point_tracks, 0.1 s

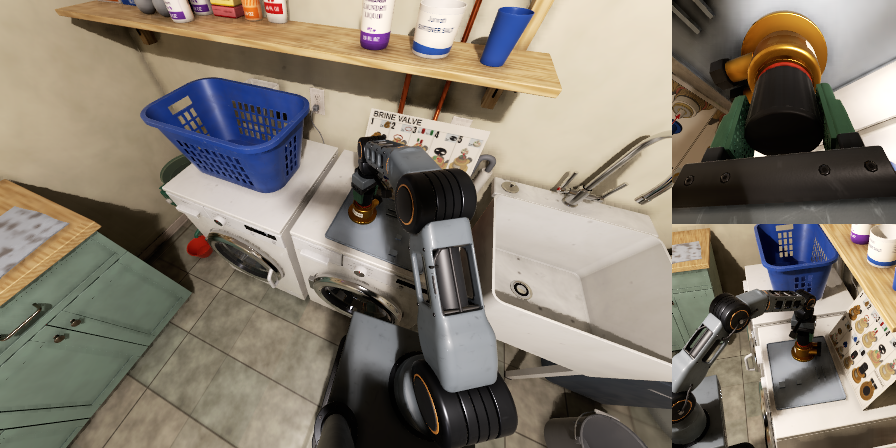R 103 -106 797, 0 58 81, -77 52 -37, 57. Base. Camera 698, 0 -59 -81
0: (368.0, 166.7, 0.700)
1: (371.7, 188.3, 0.811)
2: (356.2, 198.5, 0.783)
base: (0.000, 0.000, 0.000)

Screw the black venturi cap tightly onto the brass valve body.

0: (367.8, 167.2, 0.703)
1: (374.9, 189.6, 0.812)
2: (352.6, 197.8, 0.789)
